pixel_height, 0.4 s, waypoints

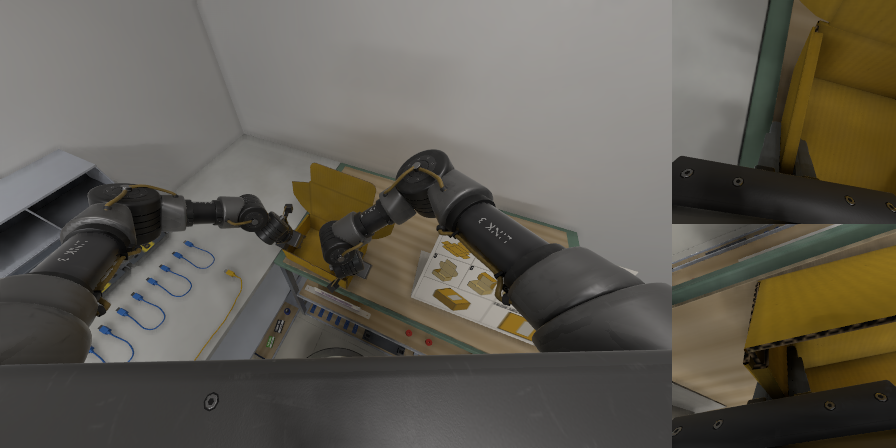R 69 713 333, 20 91 36, -88 0 48, 9. L -145 714 441, 19 91 38, 89 0 -45, 10. Base. Head -1 54. Camera 754, 0 81 58, 100 0 0

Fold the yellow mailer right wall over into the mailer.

R355266030503500499499 L297241023502500499498 B500500500
